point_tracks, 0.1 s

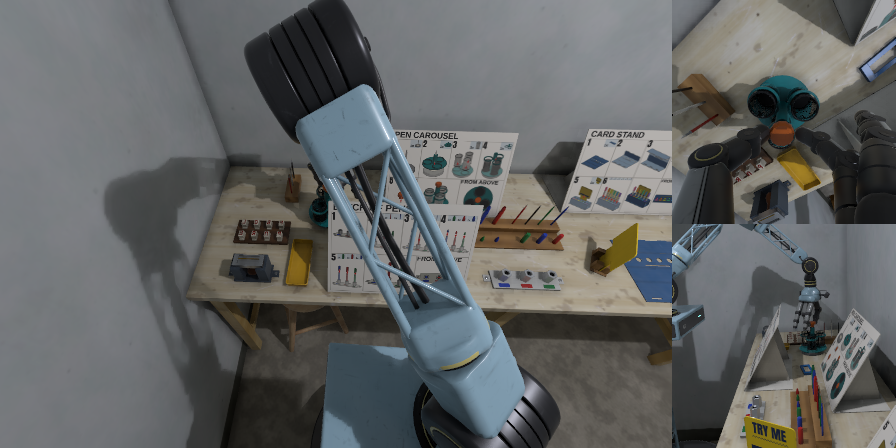R -26 -129 998, 0 59 81, 76 52 -38, 33, tips 0 -31 176, 30 100 175, 0 26 178, -30 100 175. Camera 896, 0 -59 -81
0: (326.3, 155.8, 0.901)
1: (321.1, 180.0, 1.008)
2: (333.2, 187.7, 0.988)
3: (0.000, -0.031, 0.176)
4: (0.030, 0.100, 0.175)
5: (0.000, 0.026, 0.178)
6: (-0.030, 0.100, 0.175)

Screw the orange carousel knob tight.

0: (326.3, 155.9, 0.901)
1: (319.9, 179.4, 1.010)
2: (334.5, 188.4, 0.986)
3: (0.000, -0.036, 0.176)
4: (0.030, 0.114, 0.165)
5: (0.000, 0.030, 0.178)
6: (-0.030, 0.114, 0.165)
